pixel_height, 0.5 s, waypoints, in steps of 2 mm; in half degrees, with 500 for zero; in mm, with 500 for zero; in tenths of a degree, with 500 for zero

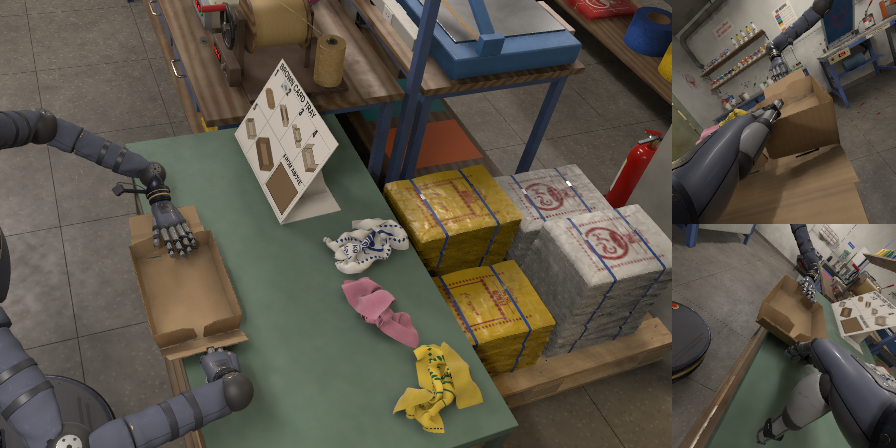R -125 1366 803, -6 99 13, -34 -14 93, 96, tips 15 -13 123, 21 106 124, 4 106 125, -12 107 122, -28 105 102. L -302 1423 1226, 12 85 -51, -48 50 72, 27, tips 54 -105 74, 27 -141 100, 4 -154 102, -18 -145 98, -39 -123 86. Base. Camera 2270, 8 72 69, 99 -11 0

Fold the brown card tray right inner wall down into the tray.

R211383452t500501500i500500500m500501500r500499500l500500500 L165253421500500500501t501501500i500498497r500500500l498500496 B500500500
